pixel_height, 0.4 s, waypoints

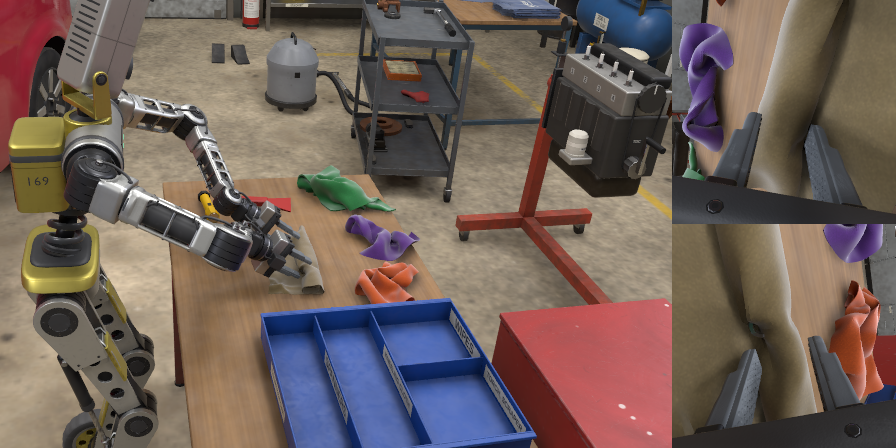R -10 1092 1709, 76 57 32, 56 -82 12, 39. L -43 1094 1840, 82 56 6, -55 82 -13, 37. Base. Camera 1130, 4 49 87, 100 -7 0

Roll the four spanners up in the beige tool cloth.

R296266041500501501506 L286240039500500502505 B500500500
